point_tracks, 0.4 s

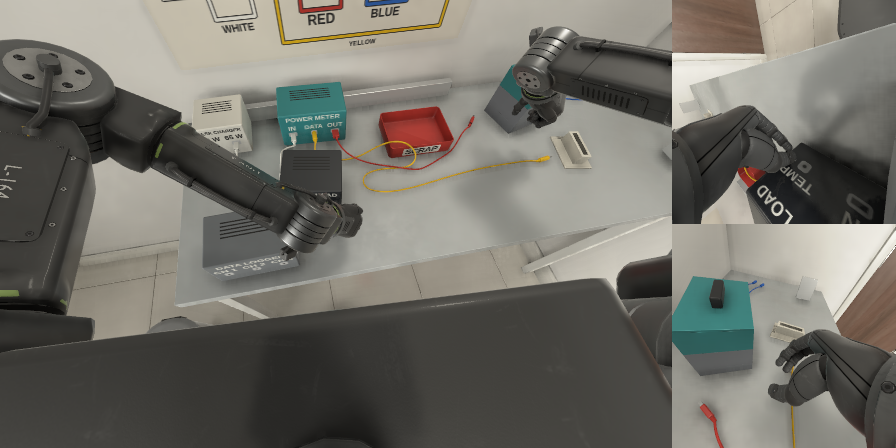R 434 -255 603, -2 2 100, 98 19 2, 24, tips 12 21 104, 20 58 105, 5 58 105, -8 34 56, -17 33 50. L 1 -20 572, -20 -36 91, -87 -37 -33, 0, tips 13 -33 104, 14 -47 105, 5 -37 62, -8 -34 56, -18 -33 50. Base. Head -7 64. Camera 559, 0 -43 -90
0: (572.0, 83.4, 0.483)
1: (514.5, 110.2, 0.603)
2: (533.0, 114.0, 0.603)
3: (0.012, 0.021, 0.104)
4: (0.020, 0.058, 0.105)
5: (0.005, 0.058, 0.105)
6: (-0.008, 0.034, 0.056)
7: (-0.017, 0.033, 0.050)
10: (348.9, 236.2, 0.463)
11: (331.4, 212.1, 0.569)
12: (339.3, 215.6, 0.575)
13: (0.013, -0.033, 0.104)
14: (0.014, -0.047, 0.105)
15: (0.005, -0.037, 0.062)
16: (-0.008, -0.034, 0.056)
17: (-0.018, -0.033, 0.050)
base: (0.000, 0.000, 0.000)
head: (-0.120, 1.121)

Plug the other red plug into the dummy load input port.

5: (0.005, 0.057, 0.105)
10: (350.7, 227.8, 0.468)
11: (332.5, 205.8, 0.574)
12: (340.4, 209.2, 0.581)
13: (0.013, -0.032, 0.104)
15: (0.005, -0.037, 0.063)
